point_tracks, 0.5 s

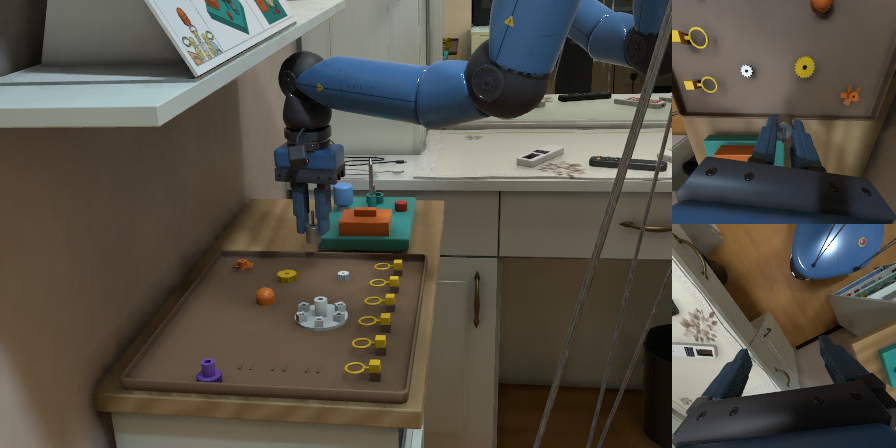R 366 -235 1533, 5 94 34, -48 32 -81, 94. L -35 1 1215, 4 94 35, -95 -7 31, 22. Base. Camera 481, -5 -94 -34
0: (527.2, 37.7, 1.492)
1: (533.2, 95.4, 1.580)
2: (516.1, 107.2, 1.487)
10: (307.9, 147.1, 1.173)
11: (299.2, 222.4, 1.222)
12: (325.3, 224.4, 1.208)
base: (0.000, 0.000, 0.000)

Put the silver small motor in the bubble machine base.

0: (527.4, 37.7, 1.492)
1: (533.4, 95.4, 1.580)
2: (516.3, 107.1, 1.487)
10: (369.9, 96.0, 1.229)
11: (366.3, 170.3, 1.274)
12: (378.4, 170.8, 1.268)
